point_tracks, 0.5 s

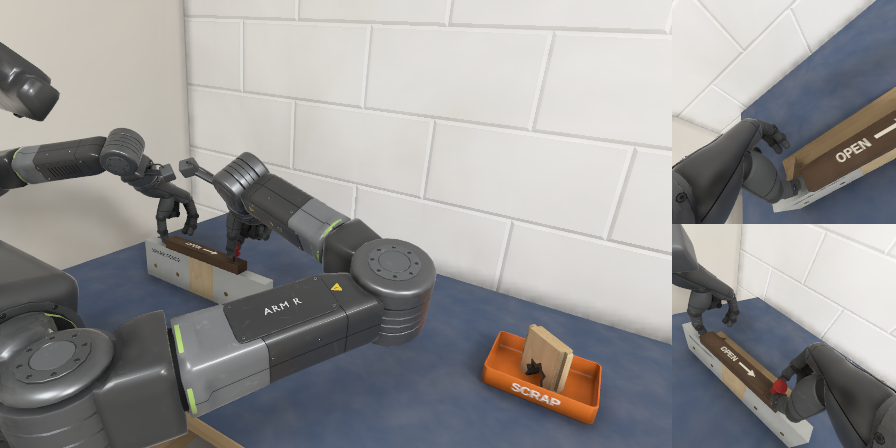R -193 45 877, -32 82 48, 25 -41 88, 8, tips 17 29 124, 17 57 126, 6 45 63, -10 43 56, -22 42 51. L -357 20 1009, -7 94 34, -50 26 -82, 46, tips 15 -16 125, 24 -77 125, 6 -77 125, -10 -40 66, -21 -39 59. Base. Camera 498, 7 -93 -35
0: (250.1, 193.9, 0.820)
1: (232.8, 249.4, 0.865)
2: (239.0, 243.0, 0.889)
3: (0.017, 0.029, 0.124)
4: (0.017, 0.057, 0.126)
5: (0.006, 0.045, 0.063)
6: (-0.010, 0.043, 0.056)
7: (-0.022, 0.042, 0.051)
10: (173.0, 180.2, 0.968)
11: (163.8, 236.2, 0.982)
12: (187.3, 227.9, 1.036)
13: (0.015, -0.016, 0.125)
14: (0.024, -0.077, 0.125)
15: (0.006, -0.077, 0.125)
16: (-0.010, -0.040, 0.066)
17: (-0.021, -0.039, 0.059)
base: (0.000, 0.000, 0.000)

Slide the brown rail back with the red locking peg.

0: (250.5, 194.9, 0.821)
1: (230.9, 252.7, 0.858)
2: (241.6, 241.6, 0.899)
3: (0.015, 0.014, 0.124)
4: (0.015, 0.074, 0.125)
5: (0.006, 0.044, 0.067)
6: (-0.010, 0.042, 0.060)
7: (-0.022, 0.041, 0.054)
10: (173.3, 183.6, 0.970)
11: (164.9, 239.1, 0.986)
12: (187.0, 230.9, 1.038)
13: (0.016, -0.019, 0.124)
14: (0.024, -0.076, 0.125)
16: (-0.010, -0.041, 0.065)
17: (-0.021, -0.039, 0.060)
